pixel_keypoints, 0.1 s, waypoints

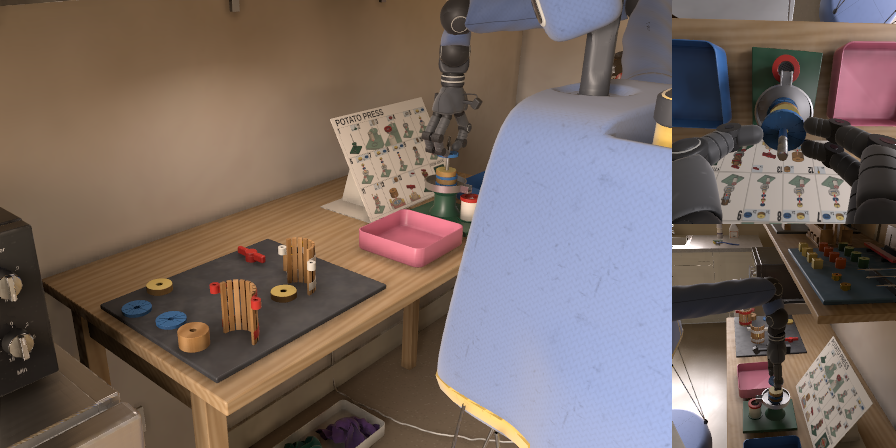R 298 -190 1708, 0 93 38, -70 27 -66, 46, tips 0 -36 160, 15 32 161, -15 32 160. Base. Camera 645, 0 -93 -37

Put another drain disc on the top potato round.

R615335500615398500604403506t500505498i500497498m500496499 B500500501
